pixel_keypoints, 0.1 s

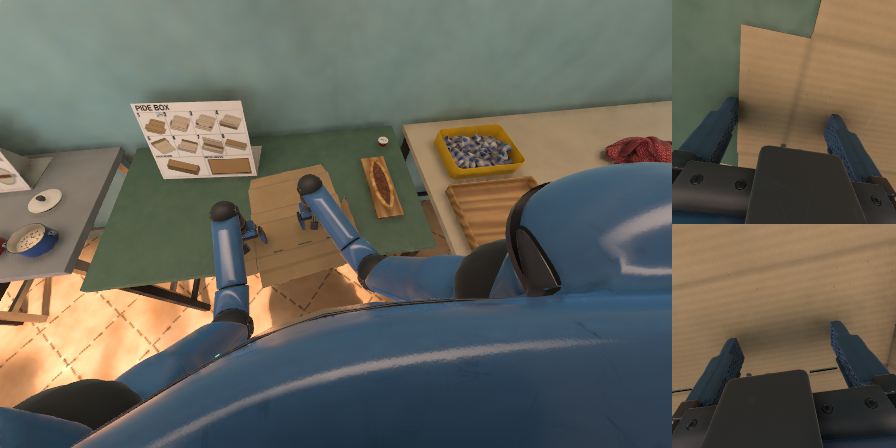R -78 -7 879, 1 48 88, 96 -26 13, 94. L -322 74 854, 2 47 88, 96 -26 12, 94. Base. Camera 799, 0 -48 -88

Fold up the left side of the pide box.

R476474515465503513493492513 L404506503432521504399534501 B500500500
